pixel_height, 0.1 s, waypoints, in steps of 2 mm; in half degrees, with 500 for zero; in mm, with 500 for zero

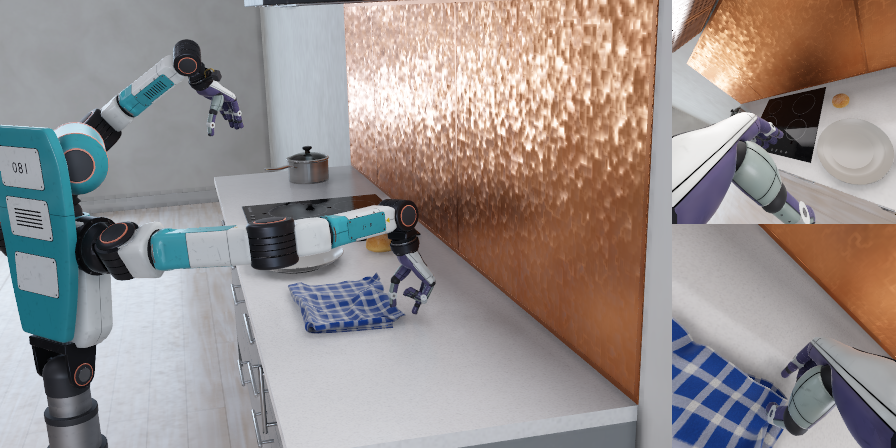R 125 672 1762, -41 91 -9, 89 42 17, 21, tips 15 20 122, 15 75 123, 6 36 87, -9 31 78, -18 33 71. L -310 301 2175, 0 100 0, -56 0 -83, 93, tips 15 10 122, 21 -103 119, 4 -105 123, -13 -106 119, -28 -102 98. Camera 1615, -1 26 97, 100 5 0

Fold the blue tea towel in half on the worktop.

R404304472500500500499t500500500i500501500m500500500r500500499l500500501 L225127657
